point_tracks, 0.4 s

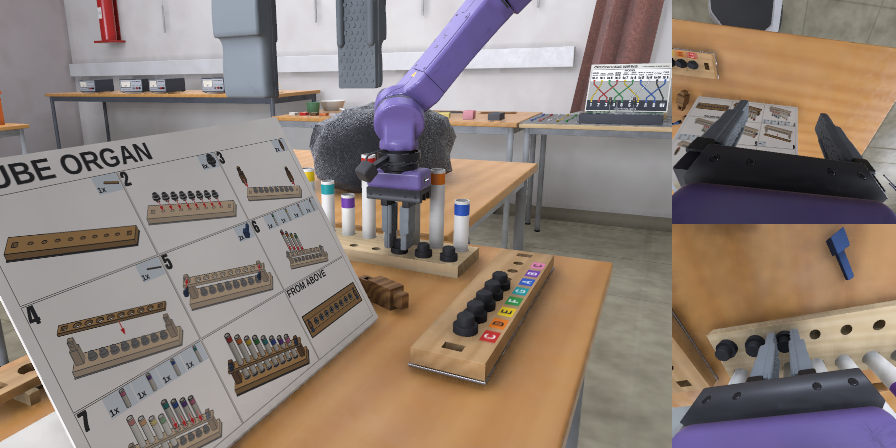R 105 28 966, 2 96 27, -87 -11 48, 19. L -14 -87 327, 3 96 27, -56 24 -80, 94. Base. Camera 330, -2 -96 -27
0: (397.7, 169.0, 0.934)
1: (408.0, 240.8, 0.957)
2: (387.0, 237.9, 0.976)
10: (302.3, -171.0, 0.295)
11: (243.1, 72.9, 0.282)
12: (362.9, 67.9, 0.373)
base: (0.000, 0.000, 0.000)

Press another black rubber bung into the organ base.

0: (397.3, 161.3, 0.930)
1: (402.6, 232.8, 0.957)
2: (391.6, 231.4, 0.967)
10: (302.2, -170.2, 0.295)
11: (243.0, 73.5, 0.282)
12: (362.9, 68.4, 0.373)
